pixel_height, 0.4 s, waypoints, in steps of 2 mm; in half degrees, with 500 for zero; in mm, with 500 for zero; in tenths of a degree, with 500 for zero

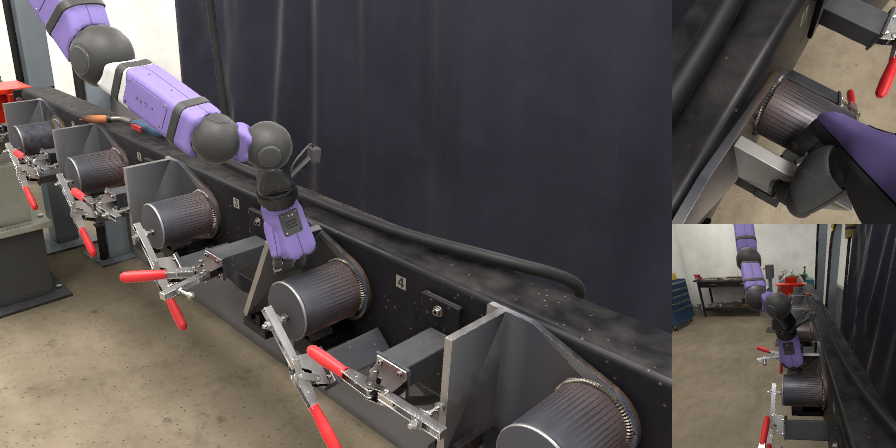R -80 486 1052, -21 70 68, 49 68 -55, 7, tips 14 36 122, 21 56 121, 10 59 125, -12 59 120, -27 73 108. Base. Camera 1436, 0 38 93, 100 0 0

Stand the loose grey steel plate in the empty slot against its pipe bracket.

R279249472489500491493t507539476i499480492m495482492r501491497l500500500 B500500500
